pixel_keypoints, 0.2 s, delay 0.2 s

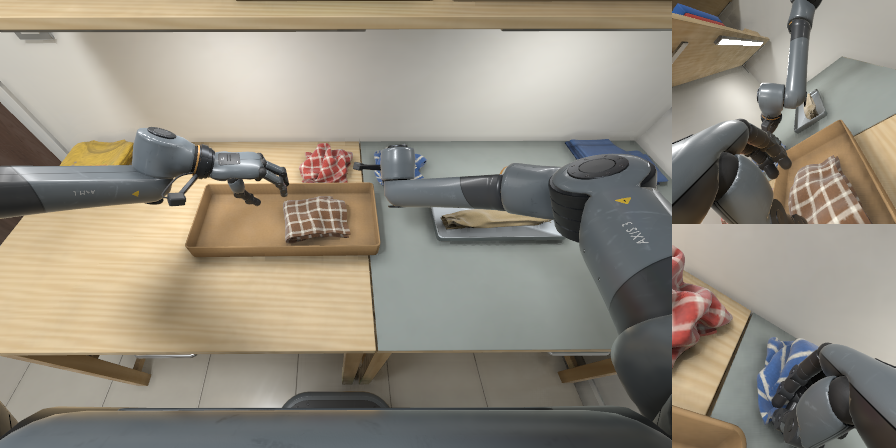R 150 -132 847, 2 49 87, 26 -85 47, 0, tips 18 44 120, 25 60 125, 6 59 125, -14 43 57. L -151 -65 640, 34 47 81, -91 40 14, 50, tips 16 -13 123, 27 -80 125, 6 -80 124, -13 -40 66. Base. Head 0 54. Camera 634, 0 -58 -81

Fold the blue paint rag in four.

R556388485550435489551427488t504526486i498480492m500482491r500499500 L399403502418466503448445501t500499500i500500500m500500500r500500500 B500500500
